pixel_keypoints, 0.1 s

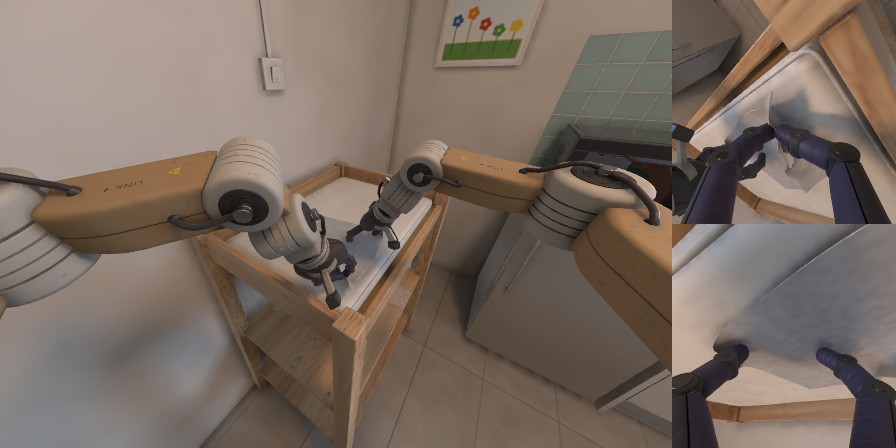R 79 34 651, -23 41 88, -92 21 -34, 63, tips 0 -41 146, 0 38 146. L 8 109 472, 30 45 84, -87 48 5, 0, tips 0 -1 142, 0 -11 148. Head -10 33. Camera 1305, 0 -84 -55

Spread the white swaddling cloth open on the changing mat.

R543489504541511506513522501t500495500i500507500 L482548500498580500508571499t500478486i500545466
